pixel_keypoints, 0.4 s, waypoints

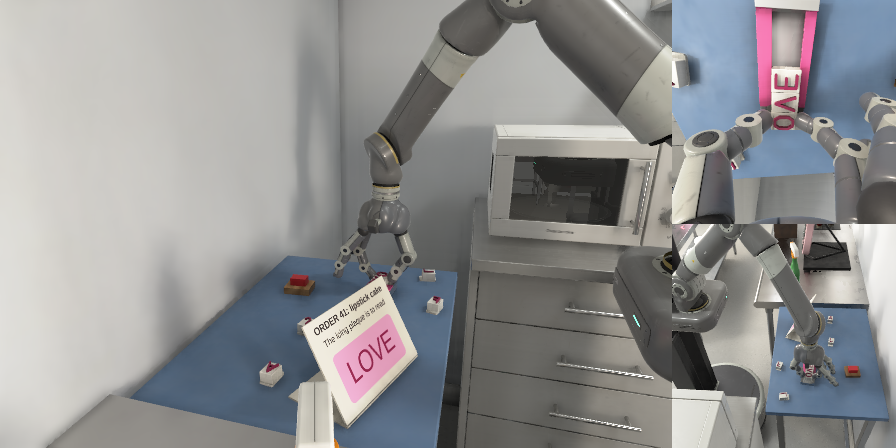R 104 109 1008, -1 95 31, -92 -13 38, 24, tips 0 -25 175, 30 94 176, 0 22 178, -30 108 170. Base. Camera 454, -2 -95 -30

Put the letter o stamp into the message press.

R547495500556573499533567502t500495500i500500500m500504500r500500500 B500500500
